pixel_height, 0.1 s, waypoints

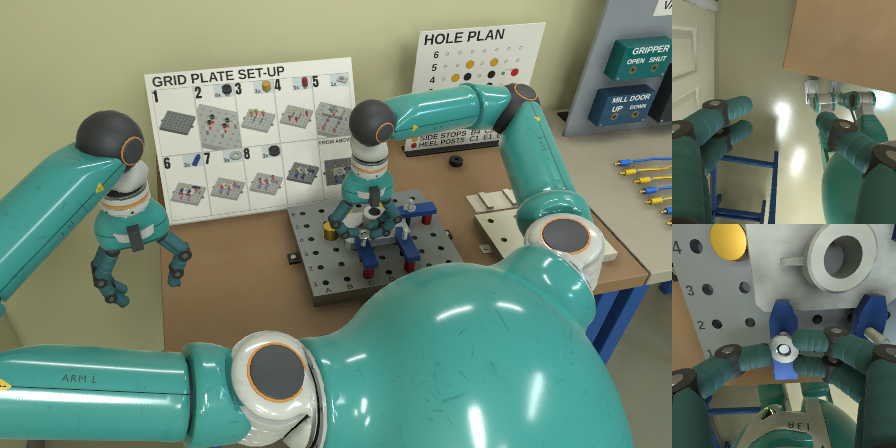R 73 698 785, 1 100 0, 97 -1 25, 15, tips 0 -18 130, 12 14 130, -12 14 130. L -245 599 560, 0 100 0, 92 0 40, 54, tips 0 36 145, 12 -34 146, -12 -35 146. Base. Camera 787, 2 65 76, 100 -3 0

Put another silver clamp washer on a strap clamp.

R363236086500500500486t500504498i500498499m500498499 L147284187499500500501t500501500i500500500m500499500 B499500500
